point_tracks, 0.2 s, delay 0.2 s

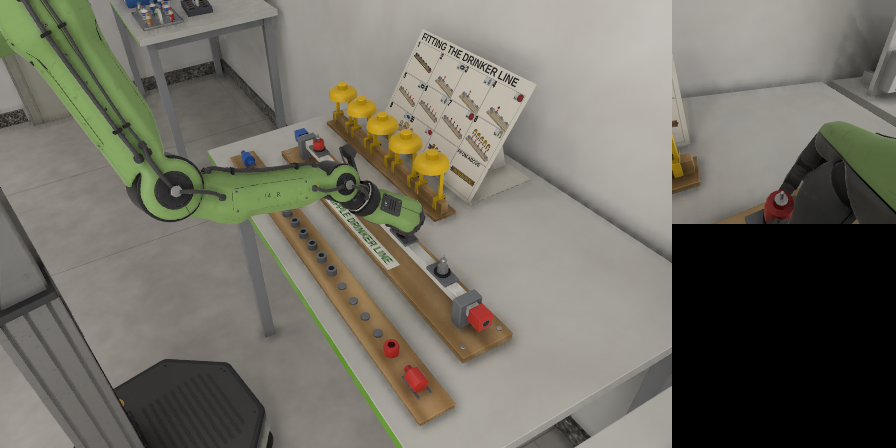R 136 4 1068, 18 40 90, 96 12 -25, 11, tips 14 28 124, 15 64 125, 7 45 62, -11 43 56. Base. Camera 786, -7 -77 -63
0: (398.7, 198.4, 0.961)
1: (395.3, 224.0, 1.072)
2: (410.9, 225.9, 1.065)
3: (0.014, 0.028, 0.124)
4: (0.015, 0.064, 0.125)
5: (0.007, 0.045, 0.062)
6: (-0.011, 0.043, 0.056)
base: (0.000, 0.000, 0.000)

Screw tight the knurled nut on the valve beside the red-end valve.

0: (398.6, 198.3, 0.961)
1: (394.1, 223.7, 1.073)
2: (412.3, 226.0, 1.064)
3: (0.014, 0.024, 0.124)
4: (0.015, 0.069, 0.125)
6: (-0.010, 0.042, 0.056)
